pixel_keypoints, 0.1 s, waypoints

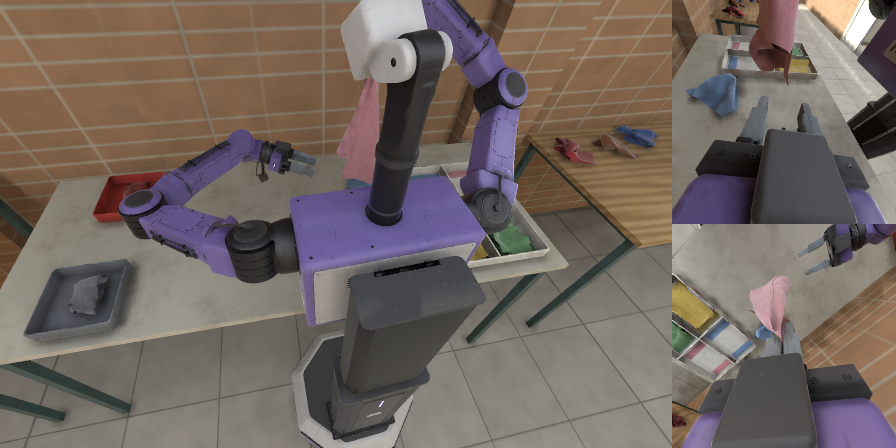R 93 -390 806, -27 69 67, -93 -37 1, 6. L -78 -180 962, 94 24 23, -4 76 -65, 44. Base. Camera 1667, 3 -65 -76

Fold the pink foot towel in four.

R552198499538277499532273499 L436395499473422500475403500 B501500500
